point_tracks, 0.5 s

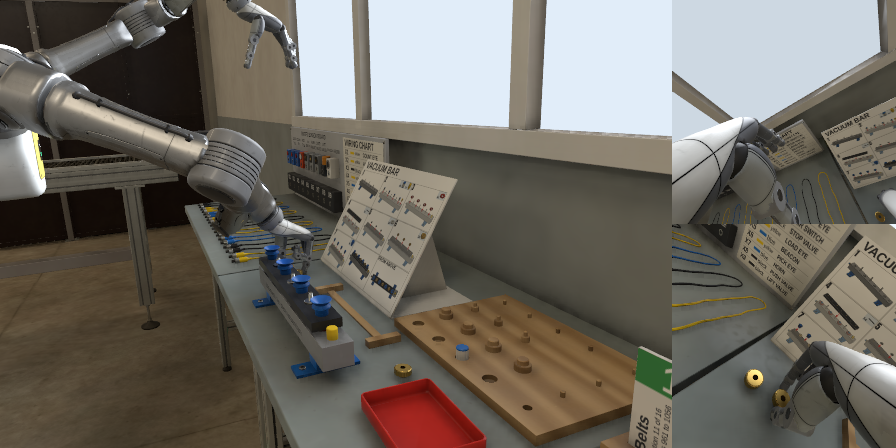R -100 115 1270, 5 97 24, 85 -17 49, 13, tips 15 31 134, 17 72 136, 7 47 71, -11 45 63. L -163 -406 1278, 5 97 24, -84 17 -51, 104, tips 9 10 133, 25 -112 135, 6 -113 135, -11 -113 131. Camera 415, -5 -97 -24
0: (291.7, 222.5, 1.241)
1: (289.3, 270.3, 1.262)
2: (301.0, 267.5, 1.278)
3: (0.015, 0.031, 0.134)
4: (0.017, 0.072, 0.136)
5: (0.007, 0.047, 0.071)
6: (-0.011, 0.045, 0.063)
10: (266.5, 10.9, 1.249)
11: (247.3, 62.1, 1.246)
12: (291.9, 61.8, 1.310)
13: (0.009, 0.010, 0.133)
14: (0.025, -0.112, 0.135)
15: (0.006, -0.113, 0.135)
16: (-0.011, -0.113, 0.131)

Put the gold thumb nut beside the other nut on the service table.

0: (291.8, 222.7, 1.241)
1: (287.4, 271.0, 1.259)
2: (303.0, 267.3, 1.281)
3: (0.014, 0.023, 0.134)
4: (0.017, 0.082, 0.135)
5: (0.007, 0.047, 0.075)
6: (-0.011, 0.044, 0.067)
10: (266.6, 11.0, 1.249)
11: (247.5, 62.1, 1.246)
12: (292.0, 61.9, 1.310)
